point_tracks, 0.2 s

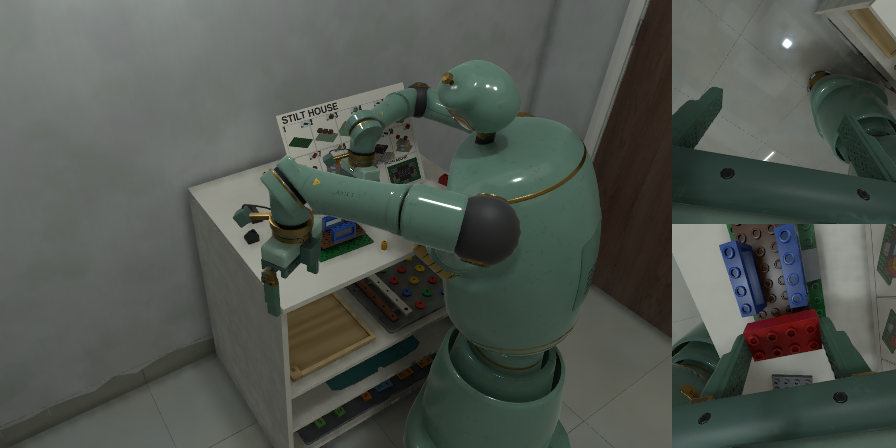R 51 -43 1428, -8 89 44, -51 -42 75, 63. L -72 108 957, -2 79 61, 50 -52 69, 110. Base. Camera 926, 2 -79 -61
0: (359.5, 162.5, 1.375)
1: (363.7, 212.9, 1.397)
2: (346.4, 200.2, 1.459)
10: (291.1, 231.2, 0.883)
11: (313.1, 264.0, 1.001)
12: (271.4, 309.4, 0.912)
base: (0.000, 0.000, 0.000)

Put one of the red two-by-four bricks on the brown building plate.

0: (359.3, 169.1, 1.384)
1: (362.5, 218.2, 1.410)
2: (347.4, 206.9, 1.464)
10: (290.9, 231.5, 0.883)
11: (312.9, 264.3, 1.001)
12: (271.2, 309.7, 0.912)
